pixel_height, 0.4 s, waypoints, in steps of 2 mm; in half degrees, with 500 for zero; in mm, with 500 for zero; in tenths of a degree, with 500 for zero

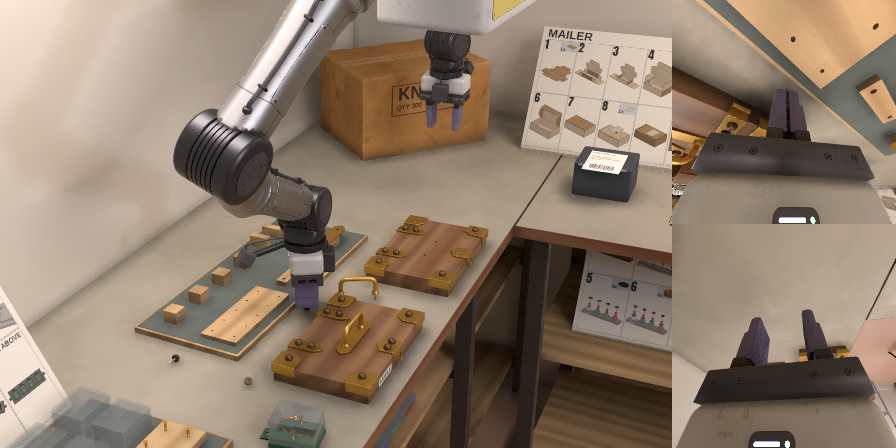R 226 699 1986, 0 100 -1, 92 0 -38, 43. L -56 821 1440, 0 100 1, -8 -1 100, 2. Base. Camera 1648, 0 43 90, 100 1 0

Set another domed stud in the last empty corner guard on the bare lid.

R443121474500500500500 L305286425500500500499 B500500500
